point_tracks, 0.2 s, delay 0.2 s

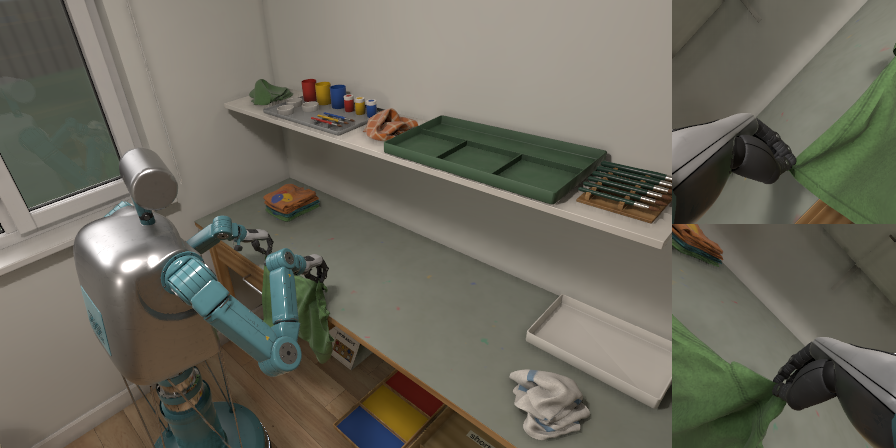R -62 188 1546, 24 74 63, 65 -60 46, 0, tips 16 45 122, 21 57 125, 3 53 123. L -269 114 1766, 22 77 60, -76 52 -38, 0, tips 13 -50 121, 22 -50 123, 5 -56 125. Base. Camera 1875, -9 -85 -52
0: (307.0, 253.9, 1.470)
1: (314.8, 280.5, 1.541)
2: (318.7, 276.6, 1.550)
3: (0.016, 0.045, 0.122)
4: (0.021, 0.057, 0.125)
5: (0.003, 0.053, 0.123)
10: (255.1, 228.9, 1.693)
11: (263.2, 253.9, 1.762)
12: (267.5, 251.1, 1.770)
13: (0.013, -0.050, 0.121)
14: (0.022, -0.050, 0.123)
15: (0.005, -0.056, 0.125)
base: (0.000, 0.000, 0.000)

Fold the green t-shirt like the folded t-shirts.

0: (306.8, 253.8, 1.469)
1: (314.6, 280.4, 1.541)
2: (318.6, 276.5, 1.550)
3: (0.021, 0.077, 0.103)
4: (0.019, 0.030, 0.111)
5: (0.005, 0.043, 0.118)
10: (255.0, 228.9, 1.693)
11: (263.1, 253.9, 1.761)
12: (267.3, 251.0, 1.769)
13: (0.020, -0.078, 0.102)
14: (0.019, -0.031, 0.112)
15: (0.005, -0.043, 0.118)
base: (-0.014, 0.000, 0.000)
